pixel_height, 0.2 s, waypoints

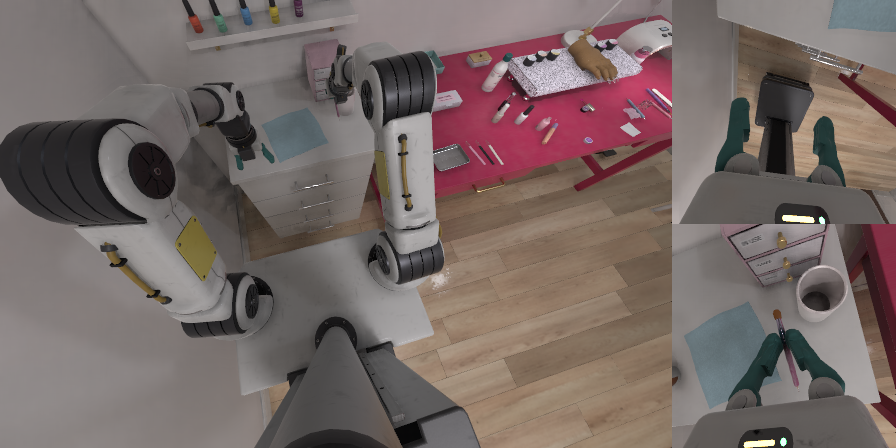R -4 539 672, -16 79 59, 97 0 26, 4. L -226 524 390, 0 100 0, 96 0 26, 72. Camera 675, 0 93 36, 100 0 0

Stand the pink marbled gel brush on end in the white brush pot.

R336087152514500504496 L255161151500500500500
